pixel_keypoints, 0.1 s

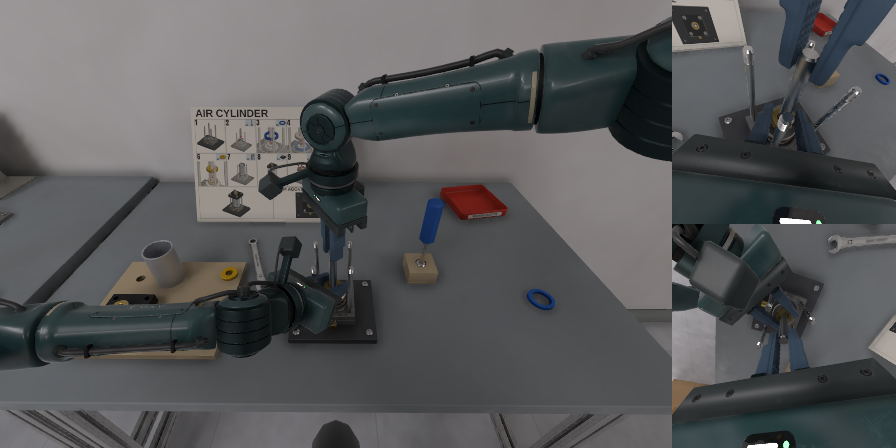R -5 41 479, 0 79 61, -50 -53 68, 13. L -6 109 531, 50 -4 87, 82 35 -45, 30. Base. Head 0 38. Camera 495, 0 -79 -62

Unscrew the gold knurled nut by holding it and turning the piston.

R496439498498541507494529490 L454616498501592511492585486 B500500500 E501499
